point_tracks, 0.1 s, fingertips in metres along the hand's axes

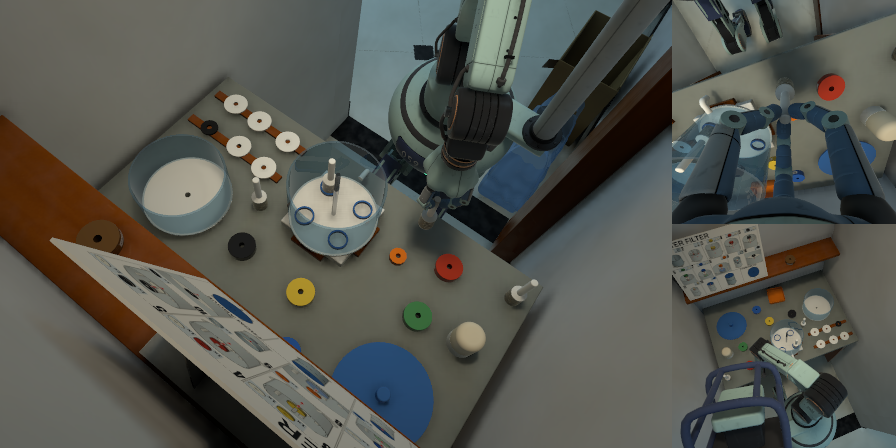R 191 -47 887, -4 41 91, 10 91 -41, 9, tips 0 -11 146, 12 7 146, -11 6 146. Base. Camera 916, 6 -41 -91
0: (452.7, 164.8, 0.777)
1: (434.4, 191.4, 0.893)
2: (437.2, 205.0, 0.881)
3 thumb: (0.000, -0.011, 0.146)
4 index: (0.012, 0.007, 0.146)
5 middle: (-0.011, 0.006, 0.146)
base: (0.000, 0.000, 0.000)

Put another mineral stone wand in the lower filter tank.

0: (444.3, 145.7, 0.733)
1: (428.1, 178.5, 0.847)
2: (431.2, 188.0, 0.839)
3 thumb: (0.000, -0.004, 0.142)
4 index: (0.000, 0.000, 0.139)
5 middle: (0.001, 0.000, 0.139)
